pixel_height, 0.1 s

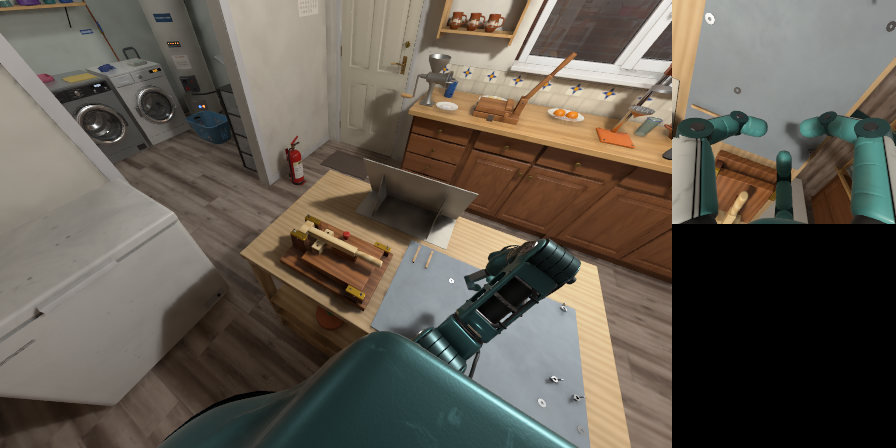R 405 566 269, 0 100 0, -54 0 -84, 40, tips 0 -29 136, 25 14 136, -24 14 136. Base. Head -56 48. Camera 749, 0 74 67, 100 0 0

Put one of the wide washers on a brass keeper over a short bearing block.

R487290183500501500500i500500500m500500500 B500500455
